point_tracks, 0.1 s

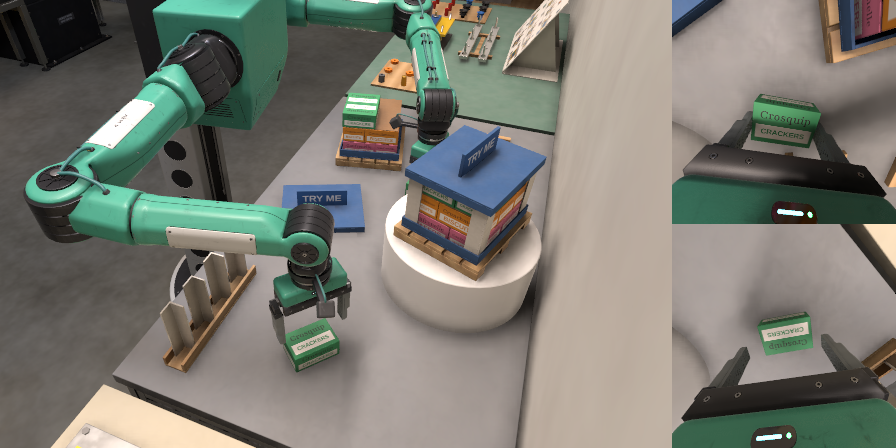R -41 172 862, -1 75 66, -89 29 -34, 106. L 224 -112 1255, -1 75 66, 57 -54 62, 85. Base. Camera 778, 0 -75 -66
0: (309.4, 274.8, 0.784)
1: (343.4, 309.3, 0.884)
2: (277.5, 335.6, 0.841)
10: (430.0, 138.0, 1.176)
11: (432.9, 169.1, 1.288)
12: (413.8, 189.1, 1.223)
base: (0.000, 0.000, 0.000)

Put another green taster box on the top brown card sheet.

10: (430.3, 135.0, 1.171)
11: (432.7, 167.2, 1.280)
12: (414.7, 185.9, 1.220)
